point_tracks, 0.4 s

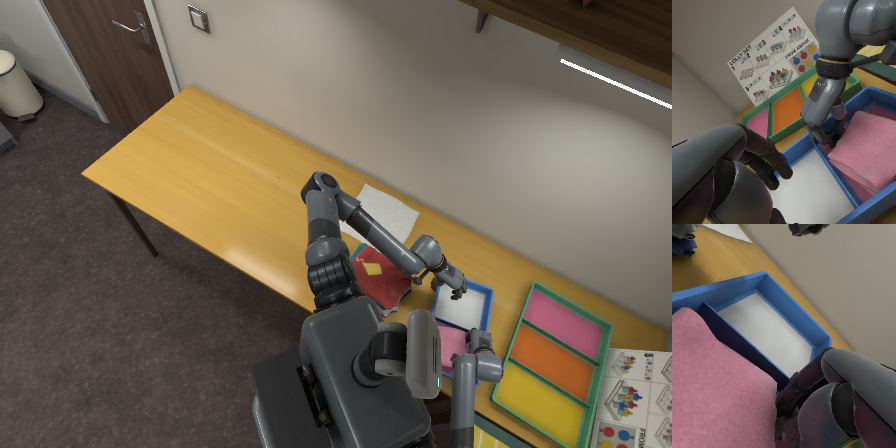R 456 413 1301, 0 48 88, 36 -82 45, 0, tips 16 45 121, 24 57 124, 6 51 122, -13 52 121. L 358 221 1252, 1 54 84, -94 -28 20, 45, tips 17 -16 124, 26 -78 125, 6 -77 125, -15 -78 121. Base. Camera 2115, 11 -50 -86
0: (479.8, 336.0, 1.195)
1: (467.6, 346.6, 1.296)
2: (468.8, 341.0, 1.305)
3: (0.016, 0.045, 0.121)
4: (0.024, 0.057, 0.124)
5: (0.006, 0.051, 0.122)
6: (-0.013, 0.052, 0.121)
10: (452.7, 274.7, 1.151)
11: (434.0, 287.2, 1.258)
12: (453.6, 293.4, 1.246)
13: (0.017, -0.016, 0.124)
14: (0.026, -0.078, 0.125)
15: (0.006, -0.077, 0.125)
16: (-0.015, -0.078, 0.121)
base: (0.000, 0.000, 0.000)

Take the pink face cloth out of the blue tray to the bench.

0: (480.2, 335.4, 1.191)
1: (468.0, 346.2, 1.292)
2: (469.1, 340.5, 1.301)
3: (0.022, 0.073, 0.105)
4: (0.022, 0.035, 0.114)
5: (0.006, 0.046, 0.120)
6: (-0.013, 0.050, 0.121)
10: (452.8, 274.7, 1.152)
11: (434.1, 287.1, 1.259)
12: (453.7, 293.4, 1.246)
16: (-0.016, -0.078, 0.121)
